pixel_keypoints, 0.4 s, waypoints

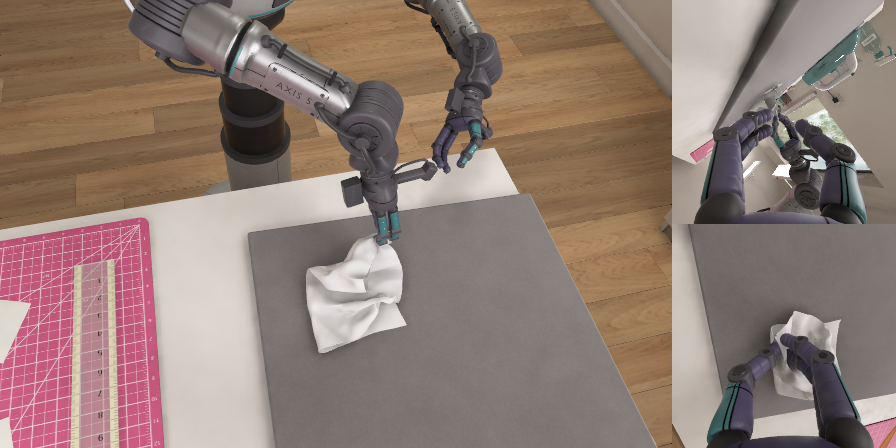R 60 12 707, 14 70 70, 31 64 -70, 0, tips 0 -6 97, 8 2 98, -8 4 98. L 163 -86 791, -29 91 -30, 64 -5 -77, 18, tips 0 15 96, 8 -14 97, -8 -14 97. Camera 1510, 3 -58 -82

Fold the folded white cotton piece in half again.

R529377530540492513545504512t500517491i500486492m500486492 Lt500500501i500500500m500500500
